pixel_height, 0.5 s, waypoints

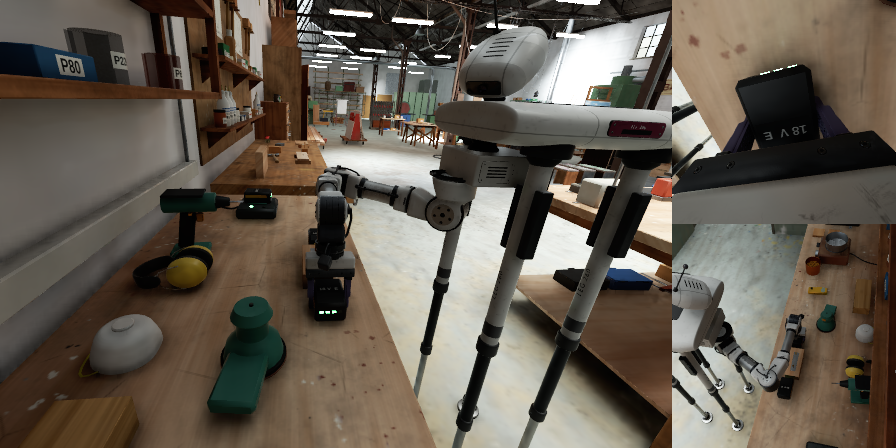R 5 446 611, 2 99 -14, -99 0 -11, 72. Camera 465, 2 37 93, 100 -5 0

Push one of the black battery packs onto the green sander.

R326276104500502500490
